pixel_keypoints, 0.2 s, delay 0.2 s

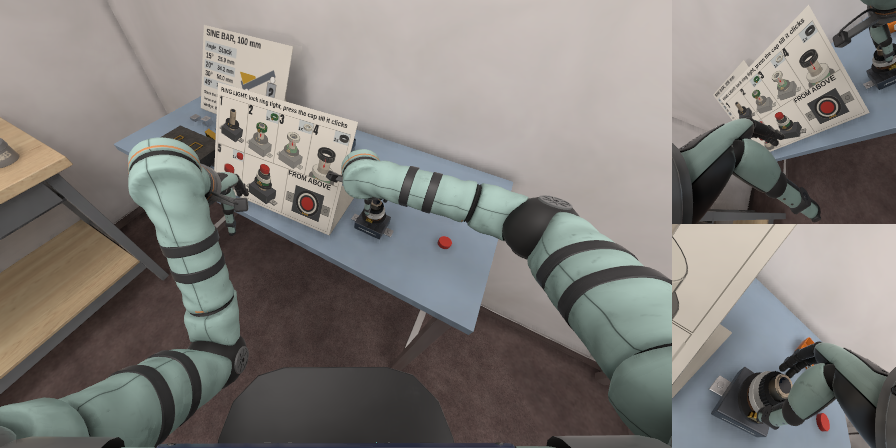R 102 -51 687, -1 60 80, 66 -59 46, 53, tips 13 6 104, 18 72 106, 3 72 106. L -194 -27 524, 0 61 79, 0 79 -61, 81, tips 13 10 103, 18 -89 104, 3 -90 105. Base. Head 0 50. Camera 1463, 0 -61 -79

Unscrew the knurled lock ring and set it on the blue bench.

R545416500531480503545460496t500506500i500496500m500495500 L380406500 B500500500
